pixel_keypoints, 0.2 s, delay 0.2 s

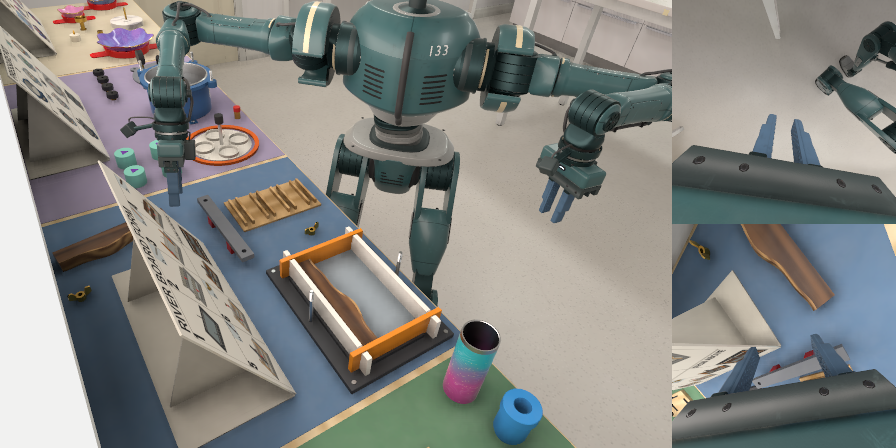R -339 -63 1022, -5 93 37, -23 -37 90, 72. L 417 -25 933, -5 76 64, -38 -61 69, 22. Base. Camera 733, 5 -76 -65

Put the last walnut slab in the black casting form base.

R285402473293498495281468475 L736401500 B500500500
